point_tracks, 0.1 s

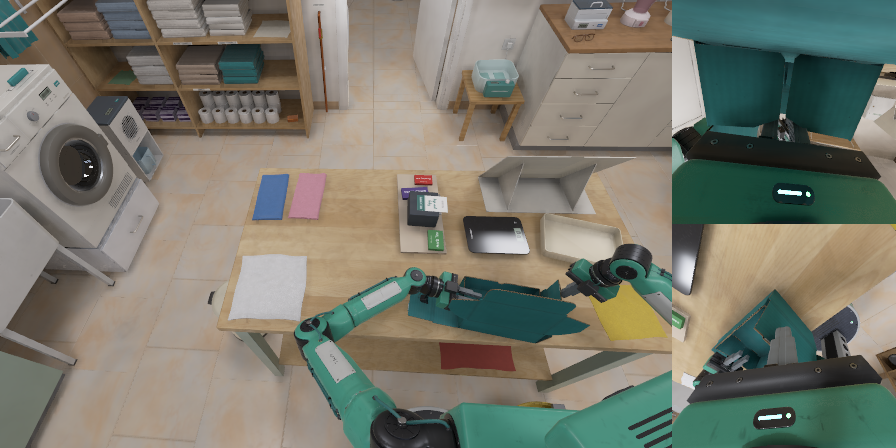R 673 202 986, -19 52 83, 71 66 -25, 0. L 451 241 1075, 96 27 -8, 27 -83 49, 14. Base. Camera 1988, -5 -58 -81
0: (598.6, 275.7, 0.886)
1: (561.2, 289.3, 0.988)
2: (567.2, 294.2, 0.983)
10: (438.8, 287.6, 1.084)
11: (476.0, 293.2, 1.083)
12: (475.3, 303.2, 1.066)
base: (0.000, 0.000, 0.000)

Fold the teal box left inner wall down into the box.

0: (594.7, 274.3, 0.886)
1: (559.0, 288.8, 0.989)
2: (565.4, 293.1, 0.984)
10: (437.9, 288.7, 1.091)
11: (475.1, 293.8, 1.090)
12: (474.4, 304.4, 1.071)
